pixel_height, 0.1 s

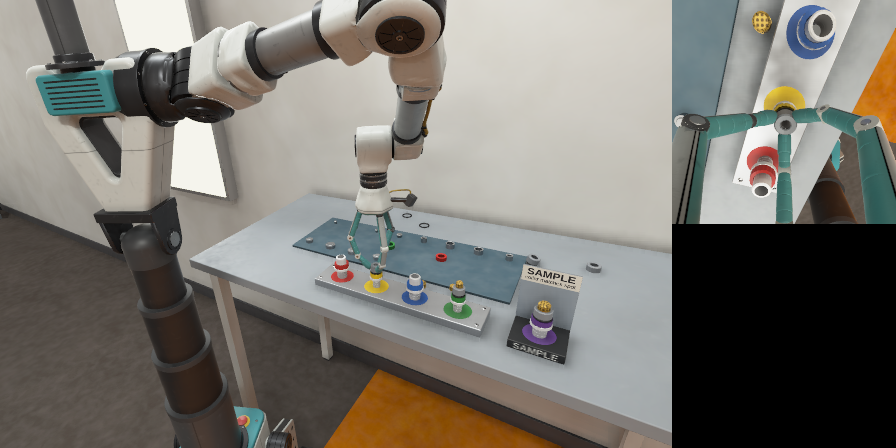R 59 482 783, -1 100 -3, -70 -3 -71, 17, tips 0 -15 198, 14 8 198, -13 8 198. Base. Camera 561, -3 42 91, 100 8 0

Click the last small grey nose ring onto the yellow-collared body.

R375264080500500500485t501515495i471484486m526488489 B500500500
